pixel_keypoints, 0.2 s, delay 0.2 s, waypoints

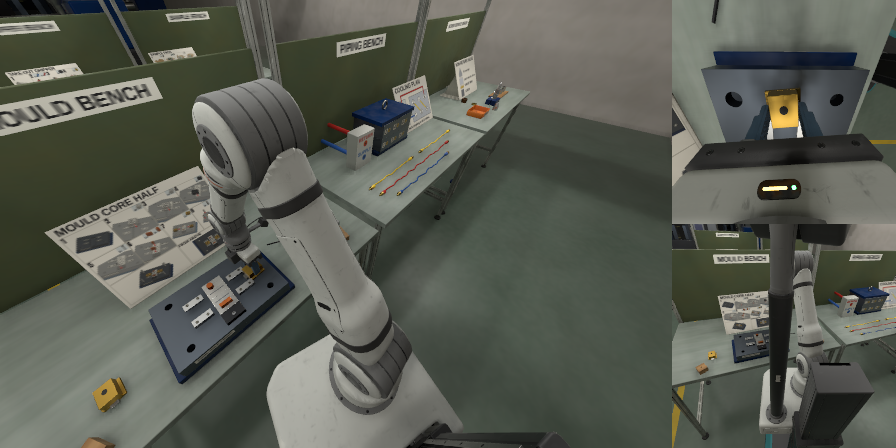R -274 138 728, 0 69 72, 79 45 -43, 40. Base. Head -29 47. Camera 714, 0 -68 -73

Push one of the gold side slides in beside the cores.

R403529494413561485416566507 B500500499 E500501
